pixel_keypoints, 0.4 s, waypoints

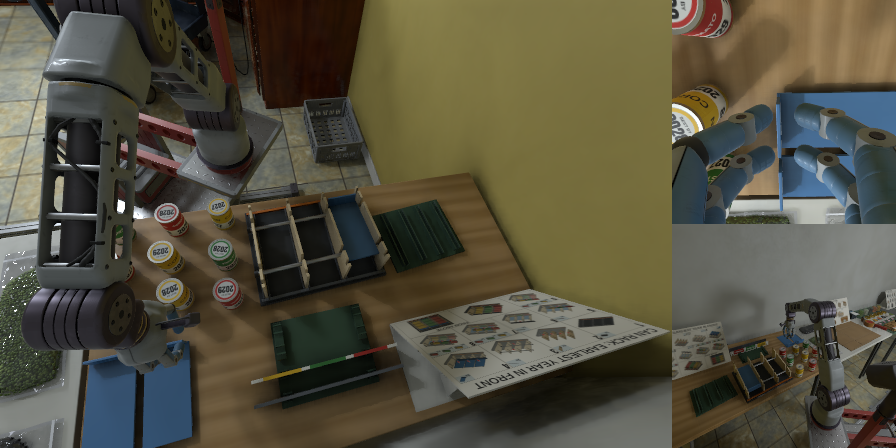R -315 217 564, -12 45 88, 25 87 -42, 15, tips 18 -16 146, 18 16 147, -18 16 146, -18 -16 146. Base. Camera 1561, 12 -46 -88

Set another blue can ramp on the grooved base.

R296667492326665493326694493t500500500i500500499m500500499r500500500 B500500500
